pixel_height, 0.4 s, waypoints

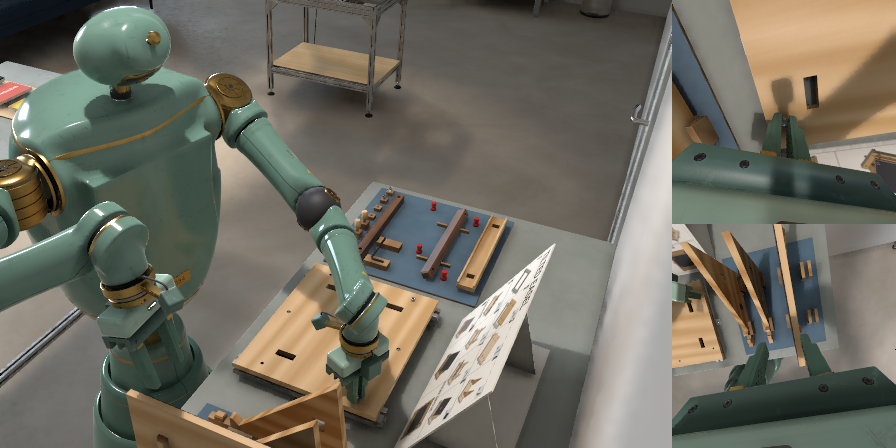R -224 723 696, 23 97 -12, -40 -2 -92, 45. L 60 988 892, 0 100 0, 76 0 65, 9. Base. Camera 1037, 1 56 83, 100 -2 0

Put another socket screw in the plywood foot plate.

R162365315500500500500 L355392050500560500497 B500500500
